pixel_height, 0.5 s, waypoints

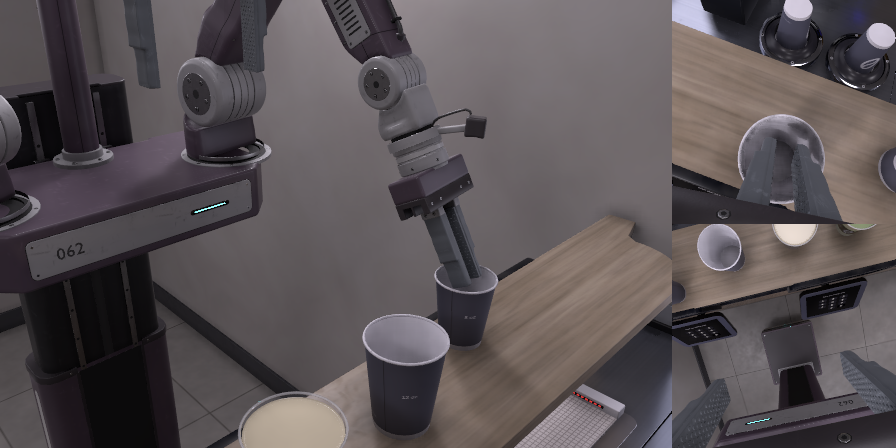R -131 113 626, 0 100 0, -73 0 -68, 110. L 166 386 694, 37 88 -29, -62 0 -78, 18. Camera 487, 0 42 91, 100 0 0

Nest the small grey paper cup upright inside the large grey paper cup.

R203065373 L463276094500500500500
